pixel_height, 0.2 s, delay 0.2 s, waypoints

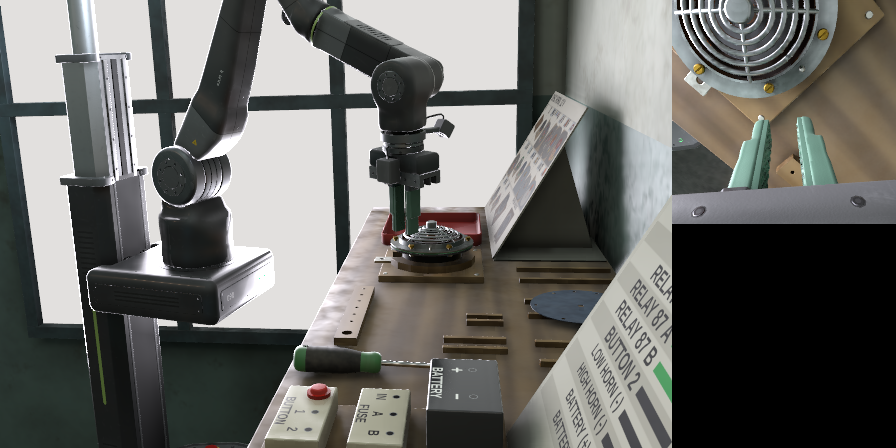R 100 282 1165, 2 100 6, 65 4 -76, 19. Base. Camera 378, -1 23 97, 100 4 0

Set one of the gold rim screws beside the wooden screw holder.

R409227085492481501500 B500500500
